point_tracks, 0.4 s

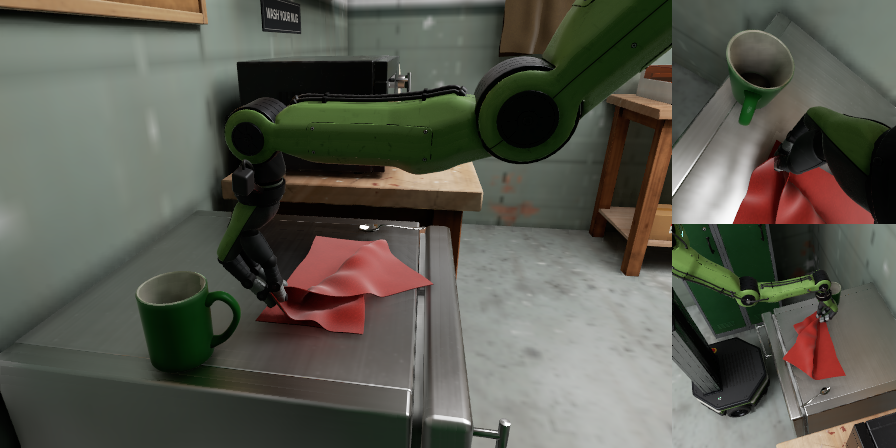R -85 95 608, 48 84 25, -82 34 46, 0, tips 15 39 126, 22 51 126, 4 52 126, -13 47 122. Camera 354, -2 -93 -37
0: (224.6, 218.8, 0.579)
1: (278.1, 291.2, 0.604)
2: (267.0, 295.1, 0.613)
3: (0.015, 0.039, 0.126)
4: (0.022, 0.051, 0.126)
5: (0.004, 0.052, 0.126)
6: (-0.013, 0.047, 0.122)

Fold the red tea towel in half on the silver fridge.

0: (224.3, 219.9, 0.581)
1: (277.9, 291.6, 0.607)
2: (266.7, 295.6, 0.616)
3: (0.016, 0.057, 0.120)
4: (0.020, 0.041, 0.122)
5: (0.004, 0.048, 0.124)
6: (-0.012, 0.047, 0.121)
